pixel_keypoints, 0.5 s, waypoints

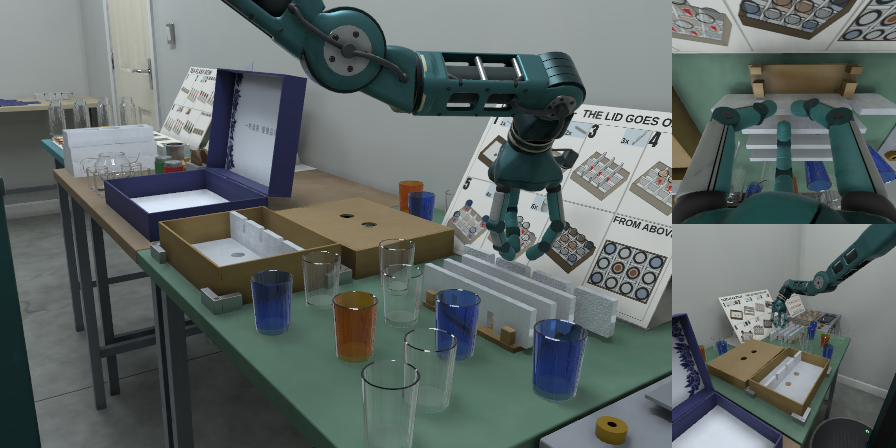R 261 34 895, 1 96 28, 4 28 -96, 20, tips 0 -19 153, 16 9 152, -16 9 152. Base. Camera 363, 0 -96 -28

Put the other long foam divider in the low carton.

R686433508674547510684562505t500500500i500500500m500500500 B500500500
